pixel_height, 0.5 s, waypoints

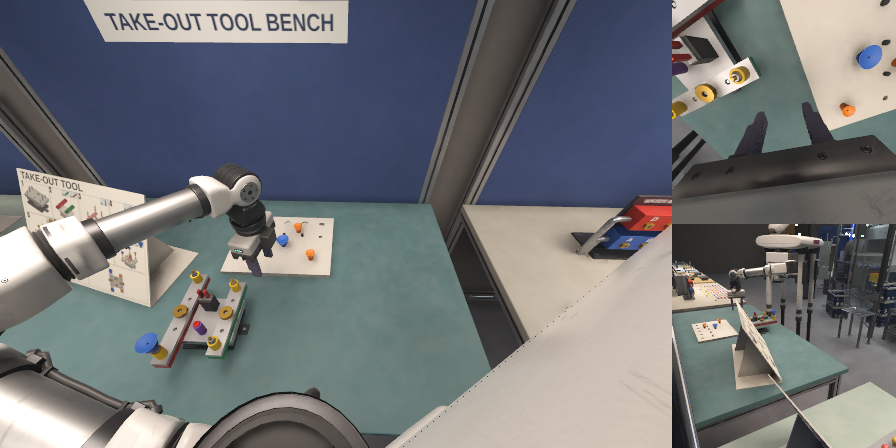R -177 490 371, 0 100 -1, 24 1 97, 49. Base. Camera 628, 0 70 72, 100 0 0

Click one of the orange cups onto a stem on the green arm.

R308246070501500500500 B500500500
